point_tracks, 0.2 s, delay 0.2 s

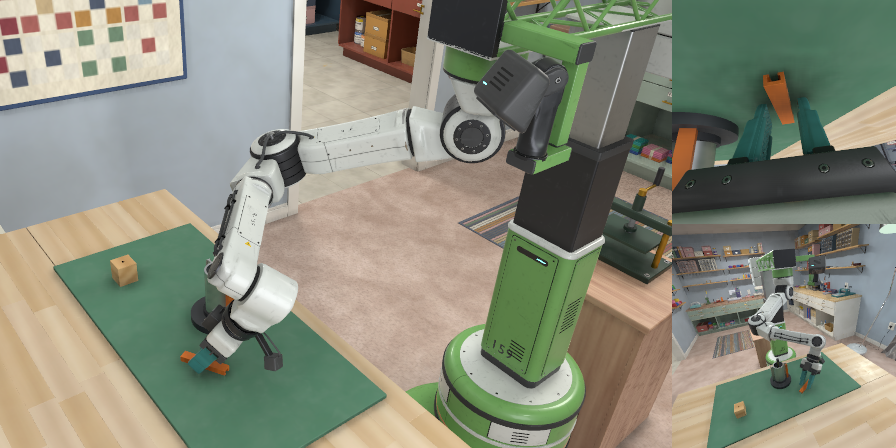R -237 238 1153, -59 56 58, -35 47 -81, 32. Base. Camera 840, 7 -86 -51
0: (236.2, 324.1, 1.084)
1: (210.0, 346.9, 1.174)
2: (195.1, 365.2, 1.132)
base: (0.000, 0.000, 0.000)

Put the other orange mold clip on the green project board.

0: (243.1, 311.4, 1.061)
1: (220.6, 326.1, 1.165)
2: (195.4, 348.3, 1.112)
